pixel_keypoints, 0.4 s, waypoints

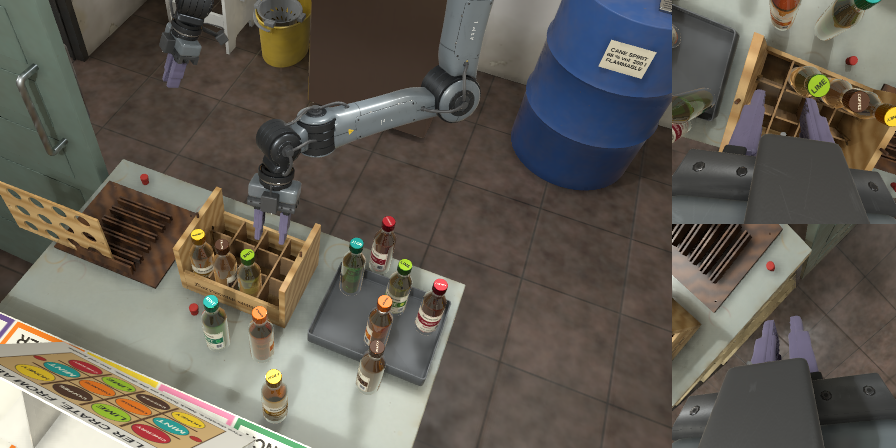R -391 -344 1489, -40 71 59, -52 -70 49, 15. L -133 20 1278, -13 83 55, -98 -20 7, 39. Base. Camera 2134, 6 -60 -80

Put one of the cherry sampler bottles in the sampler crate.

R349217500 L503417532487493526517490535 B500500500
